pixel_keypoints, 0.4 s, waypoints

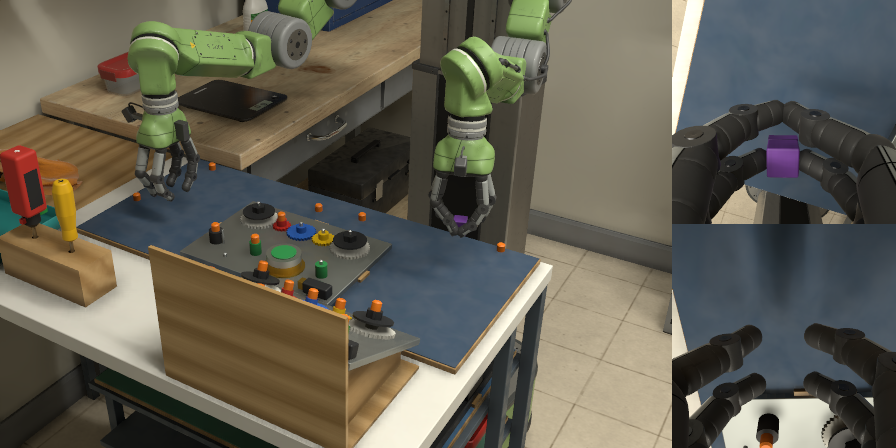R -297 -67 1523, 0 87 50, 53 -43 73, 27, tips 18 -21 147, 18 21 147, -18 21 146, -18 -21 146. L 198 0 1375, -2 92 38, -97 -11 22, 0, tips 18 5 146, 18 -6 146, -18 -17 146, -18 16 146. Base. Camera 793, -1 -86 -50

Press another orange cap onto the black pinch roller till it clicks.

R293335547292433545311416547t500500500i500500500m500500500r500499500 L552392503542495503553498502t500490495i500515492m500513495r500487495 B500500500
